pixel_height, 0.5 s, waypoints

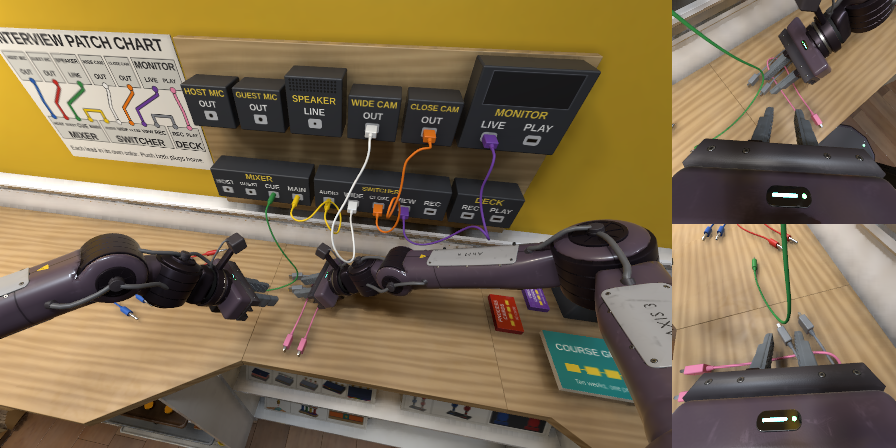R -83 625 414, -72 63 29, 37 0 93, 30. L -143 524 330, 49 78 38, 61 0 -80, 30. Base. Head -2 44. Camera 655, 0 70 72, 100 0 0

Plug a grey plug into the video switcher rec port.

R300287021500500500500 L266293131 B500500500
